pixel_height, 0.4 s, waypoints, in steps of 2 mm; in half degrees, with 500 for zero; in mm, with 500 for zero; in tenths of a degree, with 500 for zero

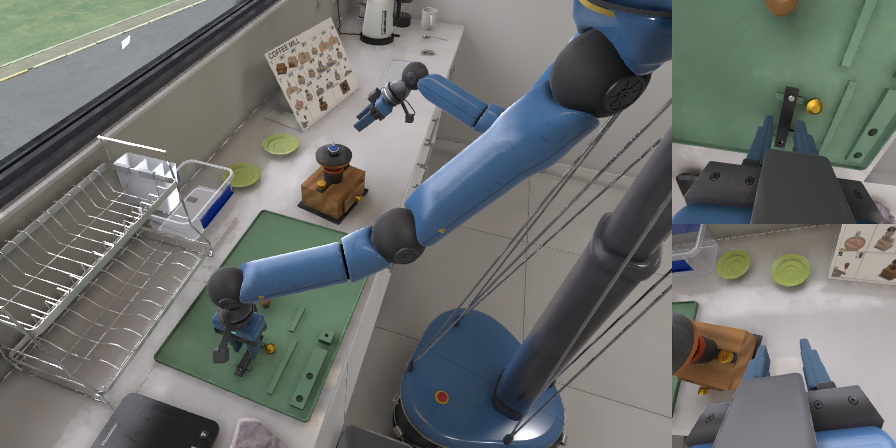R 83 713 1149, -65 75 13, 20 0 98, 44. L -189 842 444, 0 100 0, 94 0 -35, 31. Base. Camera 1737, 1 71 70, 100 -1 0

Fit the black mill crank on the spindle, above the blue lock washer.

R360121512 L249351437500500500497
